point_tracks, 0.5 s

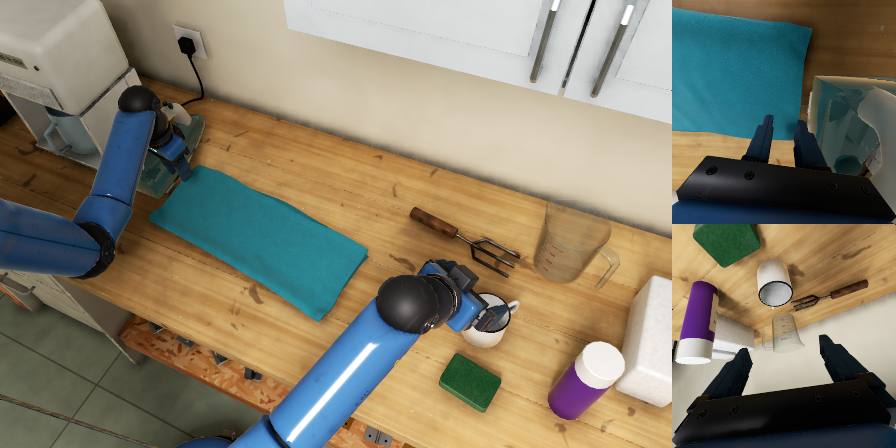R 215 105 850, 57 2 82, -65 -61 46, 94. L -363 -123 1257, 11 50 86, -82 -45 36, 31. Camera 1001, -6 -58 -81
0: (440.6, 296.6, 0.751)
1: (500.3, 314.5, 0.824)
2: (445.0, 266.3, 0.876)
10: (158.9, 137.1, 1.154)
11: (171.1, 165.5, 1.266)
12: (186.8, 174.5, 1.247)

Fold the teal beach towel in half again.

0: (445.2, 297.4, 0.750)
1: (505.4, 314.6, 0.821)
2: (448.5, 267.6, 0.875)
10: (160.1, 137.7, 1.160)
11: (172.4, 166.7, 1.271)
12: (188.4, 175.0, 1.253)
